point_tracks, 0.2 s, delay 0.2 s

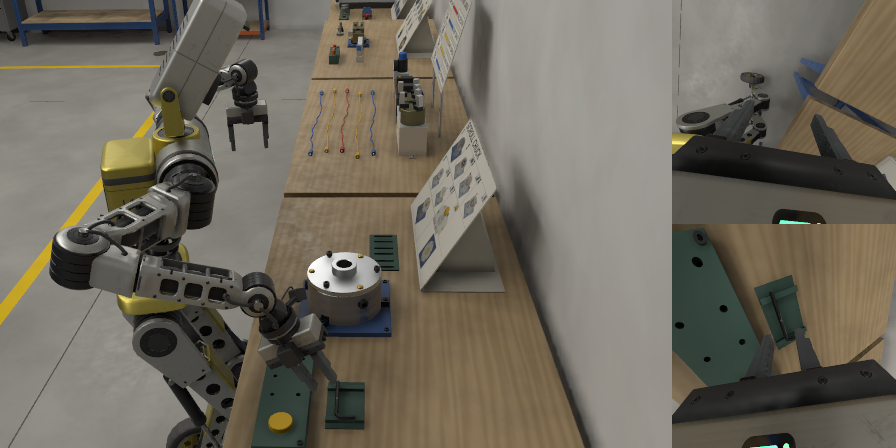R -26 278 1241, 51 77 39, 86 -40 -33, 30. L -243 -224 1958, 2 87 49, 98 -10 14, 80. Base. Camera 912, -2 -87 -48
0: (284.4, 330.9, 1.195)
1: (308.6, 383.1, 1.249)
2: (332.5, 373.9, 1.233)
10: (245.1, 102.9, 1.900)
11: (266.4, 142.1, 1.965)
12: (230.9, 145.3, 1.951)
base: (0.000, 0.000, 0.000)

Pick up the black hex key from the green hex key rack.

0: (285.3, 345.3, 1.196)
1: (310.1, 396.8, 1.250)
2: (333.9, 386.7, 1.235)
10: (245.1, 102.9, 1.899)
11: (266.5, 142.1, 1.965)
12: (230.9, 145.3, 1.951)
